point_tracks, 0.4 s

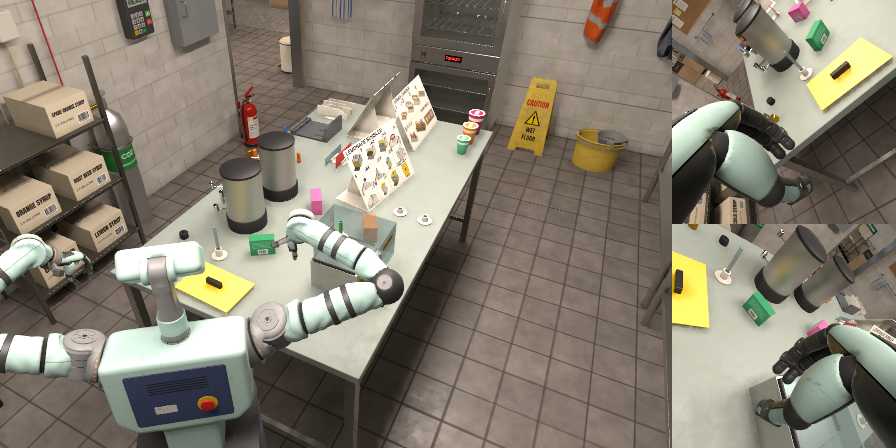R -132 89 1501, 0 79 61, -25 -59 77, 28, tips 13 19 104, 18 60 105, 3 60 106. L -745 156 1420, 0 79 61, -34 58 -74, 30, tips 12 -18 104, 18 -61 105, 3 -61 105. Base. Camera 1314, 0 -79 -61
0: (290.3, 220.8, 1.428)
1: (294.0, 256.6, 1.482)
2: (291.1, 246.7, 1.519)
3: (0.013, 0.019, 0.104)
4: (0.018, 0.060, 0.105)
5: (0.003, 0.060, 0.106)
10: (67.1, 244.9, 1.347)
11: (74.8, 281.8, 1.402)
12: (87.3, 270.5, 1.439)
13: (0.012, -0.018, 0.104)
14: (0.018, -0.061, 0.105)
15: (0.003, -0.061, 0.105)
base: (0.000, 0.000, 0.000)

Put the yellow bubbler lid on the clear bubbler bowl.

0: (291.0, 221.0, 1.427)
1: (294.6, 256.9, 1.481)
2: (291.7, 247.0, 1.519)
3: (0.013, 0.019, 0.105)
10: (67.6, 244.9, 1.345)
11: (75.3, 281.8, 1.401)
12: (87.7, 270.5, 1.437)
13: (0.013, -0.018, 0.104)
14: (0.018, -0.061, 0.106)
base: (0.014, 0.015, -0.009)
